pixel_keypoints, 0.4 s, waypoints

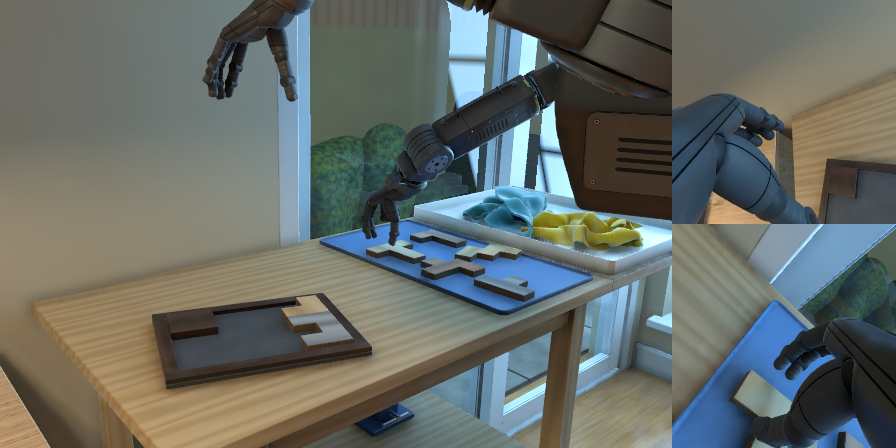R 87 23 1214, -1 96 27, -63 -21 74, 43, tips 13 11 104, 20 68 106, 5 67 105, -8 33 55, -18 33 50. L -98 -165 799, -1 96 27, 88 13 -45, 81, tips 13 10 103, 18 -89 104, 3 -90 105, -11 -90 102, -24 -88 86. Base. Camera 1204, 1 -96 -27

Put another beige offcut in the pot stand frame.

R545441505554538507533527503t500500500i500500500m500500500r500501500l500500499 L419151500 B500500500
